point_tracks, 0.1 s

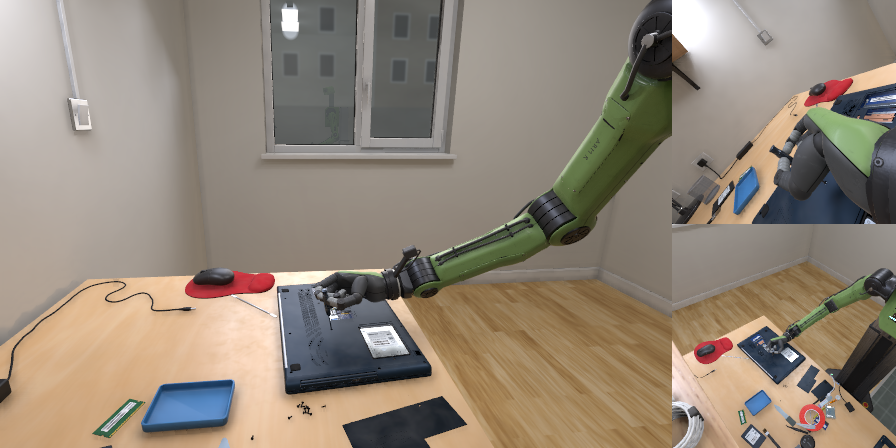R -27 156 701, -68 40 -61, -72 -20 67, 0, tips 18 35 106, 19 56 107, 7 45 63, -10 43 55. Camera 1181, 1 -96 -27
0: (360.5, 272.9, 0.775)
1: (324.9, 304.5, 0.695)
2: (317.7, 300.9, 0.708)
3: (0.018, 0.035, 0.106)
4: (0.019, 0.056, 0.107)
5: (0.007, 0.045, 0.063)
6: (-0.010, 0.043, 0.055)

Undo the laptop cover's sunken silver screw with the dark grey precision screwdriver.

0: (361.9, 271.4, 0.779)
1: (327.2, 303.1, 0.698)
2: (320.0, 299.6, 0.712)
3: (0.018, 0.041, 0.104)
4: (0.019, 0.050, 0.104)
